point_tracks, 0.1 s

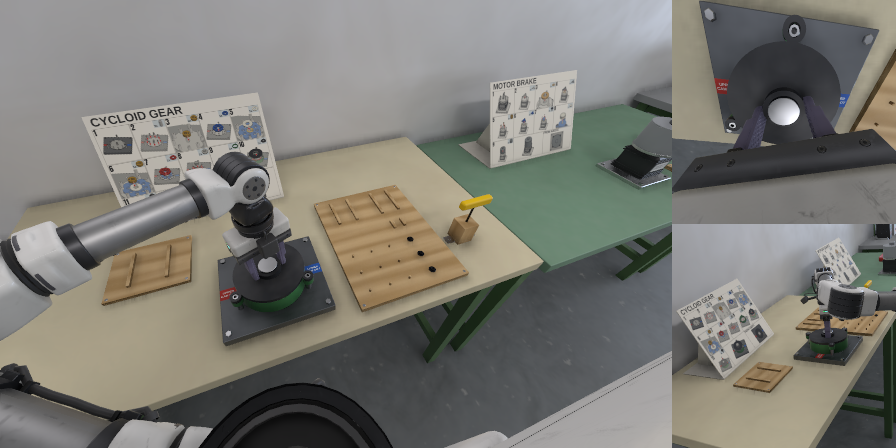R -143 87 569, 0 70 71, 77 -46 45, 53. Base. Camera 535, 0 -70 -72
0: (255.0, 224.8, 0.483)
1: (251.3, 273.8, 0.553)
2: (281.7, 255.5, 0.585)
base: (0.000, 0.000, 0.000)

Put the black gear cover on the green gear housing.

0: (255.0, 225.3, 0.483)
1: (249.0, 275.4, 0.550)
2: (283.9, 254.3, 0.588)
